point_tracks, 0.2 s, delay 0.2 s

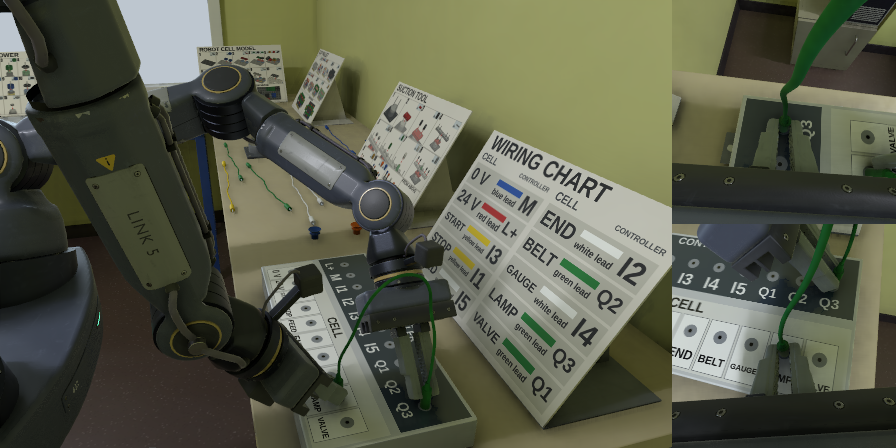R -6 196 580, 56 53 63, 54 35 -77, 11. L 103 194 582, 18 95 -24, -96 12 -27, 11. Base. Camera 1267, 0 -91 -42
0: (264.5, 350.4, 0.504)
1: (323.4, 379.9, 0.592)
2: (337.0, 395.7, 0.569)
10: (399.7, 286.7, 0.612)
11: (409.5, 388.3, 0.578)
12: (432.8, 383.1, 0.587)
base: (0.000, 0.000, 0.000)

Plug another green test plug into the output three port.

0: (263.9, 349.6, 0.503)
1: (320.6, 375.4, 0.597)
2: (340.4, 398.3, 0.562)
10: (399.5, 284.9, 0.610)
11: (404.4, 387.9, 0.575)
12: (438.5, 380.1, 0.587)
